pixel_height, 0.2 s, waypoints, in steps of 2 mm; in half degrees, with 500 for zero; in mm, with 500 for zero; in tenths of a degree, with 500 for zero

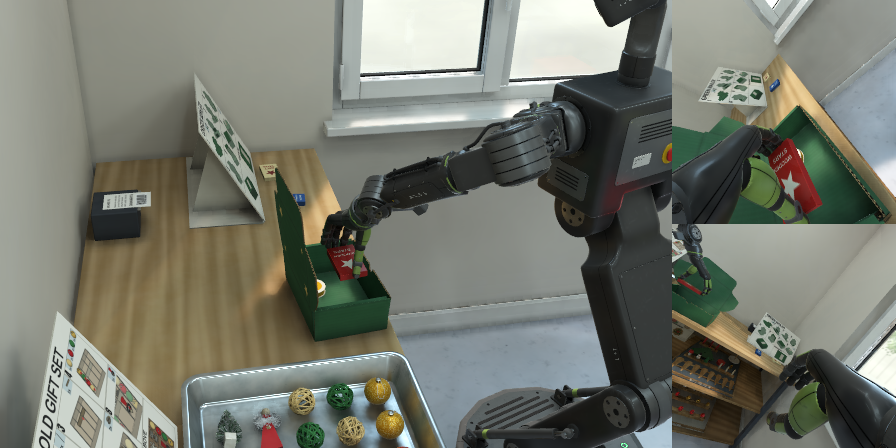R 530 798 1822, -57 82 0, -82 -57 0, 46, tips 15 16 125, 21 77 125, 4 77 125, -13 78 122, -27 80 109. L 45 855 1321, -16 99 -5, 29 0 -96, 94, tips 14 12 123, 21 -97 125, 4 -98 125, -13 -97 122, -28 -90 109. Base. Camera 1791, 1 51 86, 100 -2 0

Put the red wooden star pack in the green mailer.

R530138496500500500500t500500500i501500500m500500500r500501500l499501500 L348270450500499500485t500476505i500514501m500508500r500502500l500500500 B500500500
